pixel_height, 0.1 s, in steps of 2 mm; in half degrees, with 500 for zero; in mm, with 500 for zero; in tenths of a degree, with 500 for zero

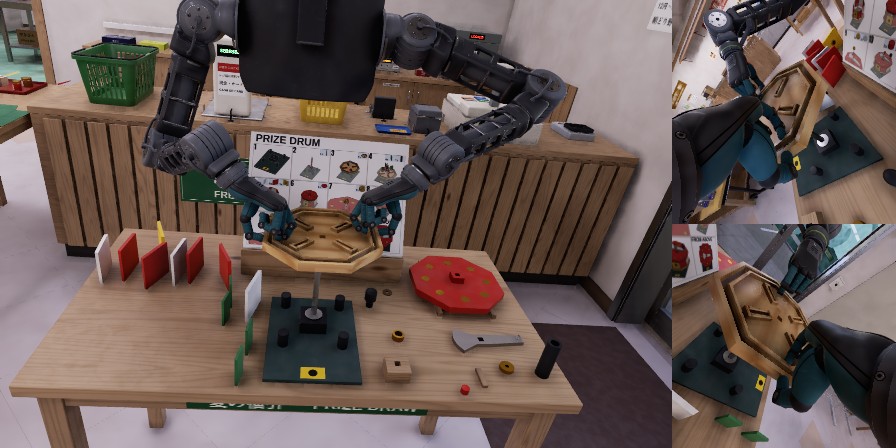R -83 473 779, 11 96 -25, 99 -12 -4, 10, tips 17 29 107, 18 64 108, 6 45 63, -10 42 56. L 126 472 841, -7 96 -26, 98 11 13, 10, tips 19 -29 107, 22 -62 109, 6 -45 62, -10 -43 56. Base. Camera 1516, 5 47 88, 99 -10 0

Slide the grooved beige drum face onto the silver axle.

R268244520501500500490t501513493i503485492m500500500r500500500 L370237520501500501490t501487492i499517490m500500500r500500500
